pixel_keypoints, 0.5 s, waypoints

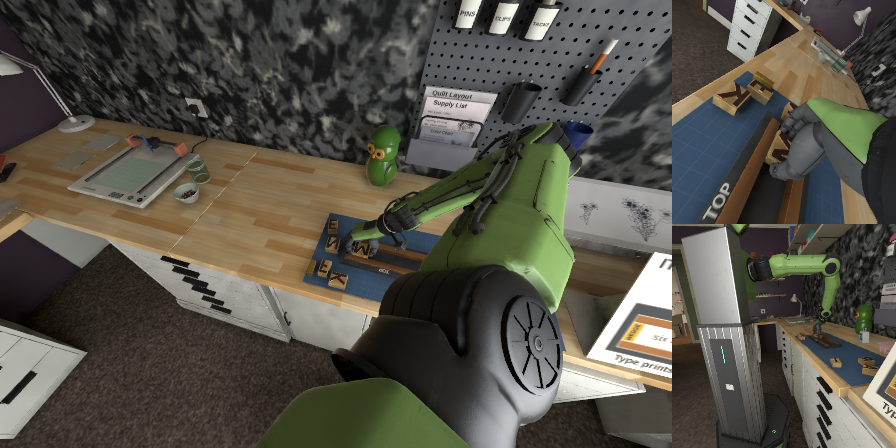R 81 87 791, 0 65 76, -96 -22 18, 45, tips 15 17 124, 24 77 125, 7 77 125, -10 43 56. Base. Head -48 50. Camera 1437, 0 -64 -77

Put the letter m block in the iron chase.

R527506506532542507516537503t501515498i499493499m500492498r500500500 B500500500
